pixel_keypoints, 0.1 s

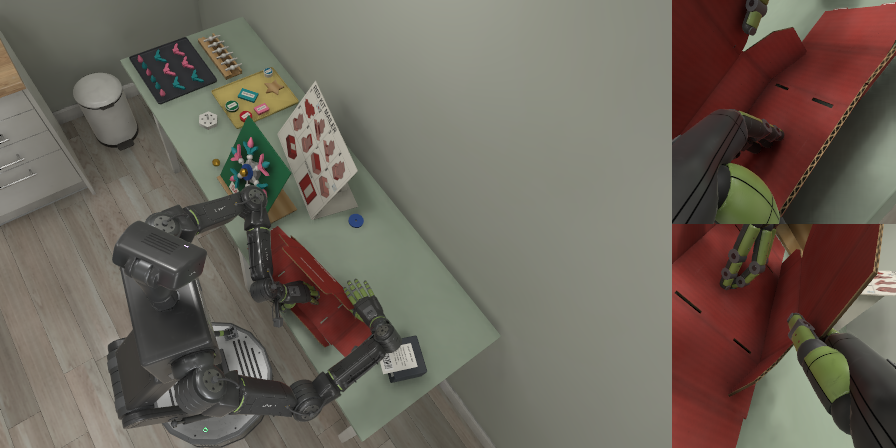R 96 292 1601, 8 19 98, -55 -81 20, 28, tips 50 105 74, 28 142 98, 4 154 102, -18 145 97, -40 123 85. L -122 277 1634, -5 46 89, -96 24 -17, 96, tips 17 9 122, 21 -105 125, 4 -106 125, -12 -107 122, -28 -103 103. Base. Camera 2444, 10 -47 -88

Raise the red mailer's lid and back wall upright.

R529623501533633501526619500t499500500i512493506m500500500r500500500l500500500 L464604507448627505478616507t501499500i500498500m501506503r500501500l500499499 B500500500
